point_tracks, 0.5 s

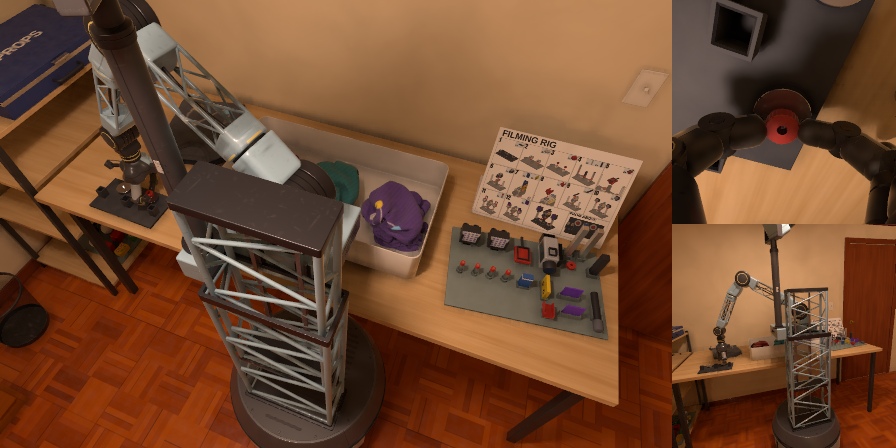R -647 -103 1522, -1 62 79, 12 -78 61, 23, tips 0 -26 158, 30 100 175, 0 21 160, -30 99 175. Base. Camera 1181, 0 -61 -79
0: (137.2, 169.0, 1.427)
1: (146.9, 198.1, 1.509)
2: (151.6, 188.9, 1.535)
3: (0.000, -0.026, 0.158)
4: (0.030, 0.100, 0.175)
5: (0.000, 0.021, 0.160)
6: (-0.030, 0.099, 0.175)
base: (0.000, 0.000, 0.000)

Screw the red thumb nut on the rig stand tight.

0: (136.9, 169.1, 1.427)
1: (147.0, 196.5, 1.514)
2: (151.4, 190.6, 1.531)
3: (0.000, -0.023, 0.157)
4: (0.030, 0.099, 0.175)
5: (0.000, 0.015, 0.158)
